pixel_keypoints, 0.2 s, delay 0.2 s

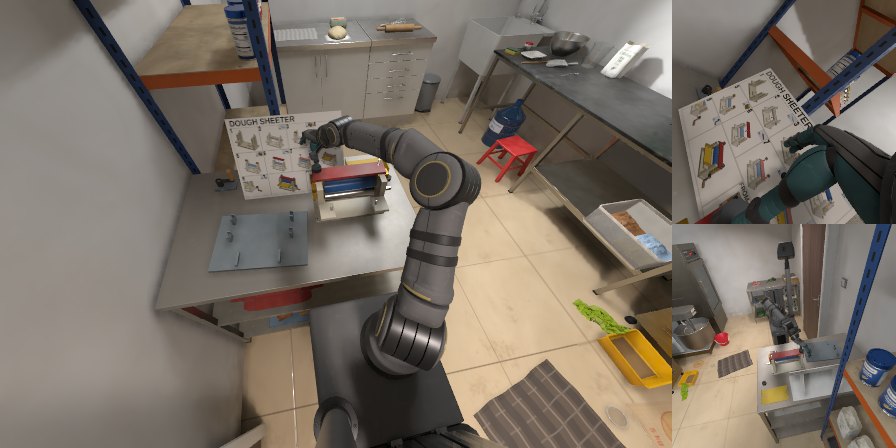R -88 -245 764, -17 37 91, -57 -79 22, 81, tips 24 -19 100, 18 89 104, 3 90 105. Base. Head -11 55. Camera 704, 0 -57 -82

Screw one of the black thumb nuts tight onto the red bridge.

R482359501485411505471384498t487525507i500501500m501500500 B500500500
